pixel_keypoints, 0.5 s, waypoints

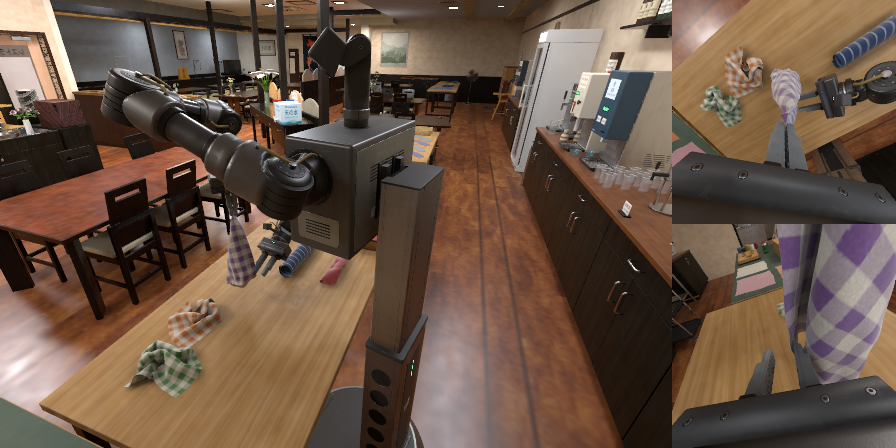R -262 162 1158, -44 77 -47, -87 -23 44, 27. L -322 -39 1049, 0 89 45, 92 -18 36, 2. Base. Camera 841, 0 -89 -45

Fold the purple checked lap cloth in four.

R440533495 L392425500399479498395481502 B500500500
